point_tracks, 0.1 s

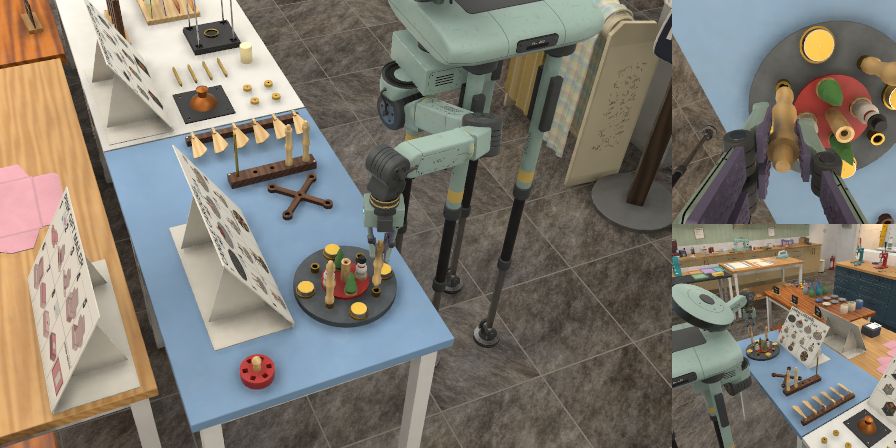R 98 57 1752, -3 72 70, -100 0 -4, 18. Base. Camera 1430, 2 -72 -70
0: (382.5, 209.4, 1.669)
1: (387.2, 248.4, 1.753)
2: (370.5, 248.4, 1.752)
base: (0.000, 0.000, 0.000)

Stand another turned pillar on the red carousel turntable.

0: (381.9, 211.5, 1.674)
1: (382.8, 250.4, 1.758)
2: (373.8, 250.4, 1.757)
